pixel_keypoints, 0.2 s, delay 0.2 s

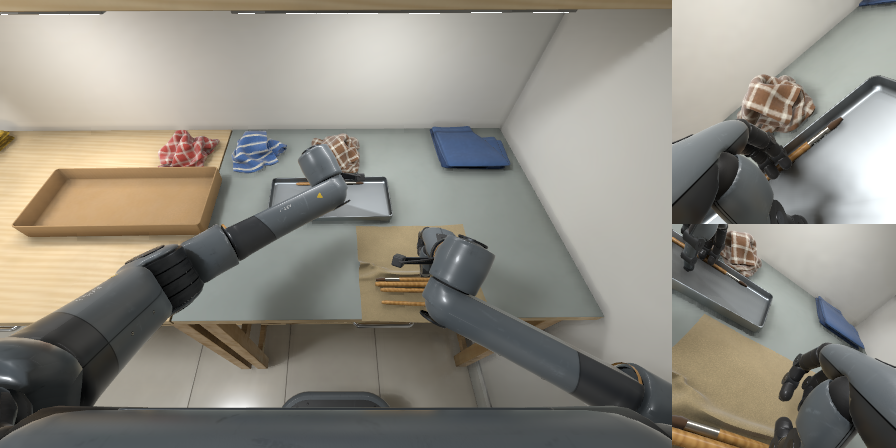R 196 84 642, 0 58 81, 24 -79 57, 7, tips 17 30 107, 25 63 109, 6 44 75, -13 40 67. L -19 -96 812, 0 58 82, 0 82 -58, 50, tips 16 -14 123, 27 -81 125, 6 -80 125, -13 -40 67. Base. Head 0 54. Camera 630, 0 -58 -81

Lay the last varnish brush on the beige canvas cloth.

R601509501585564498586544504t500499500i500500500m500500499r500500499 L492394500492458496493428503t500500500i500500499m500500500r500500500 B500500500
